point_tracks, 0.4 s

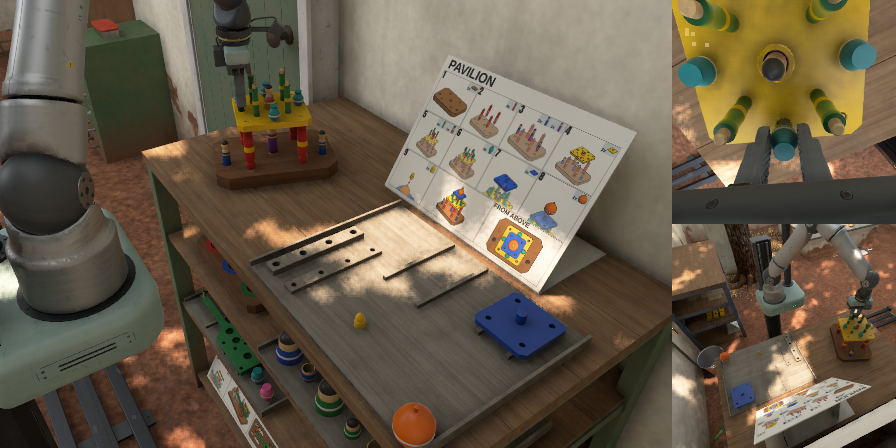R -204 -269 1224, -1 81 59, 22 58 -79, 23. Base. Camera 1533, 0 -81 -59
0: (233.8, 41.3, 1.153)
1: (238.4, 93.2, 1.241)
2: (240.3, 101.3, 1.207)
base: (0.000, 0.000, 0.000)

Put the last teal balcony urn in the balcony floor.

0: (233.7, 42.6, 1.155)
1: (238.3, 94.7, 1.241)
2: (240.0, 102.1, 1.210)
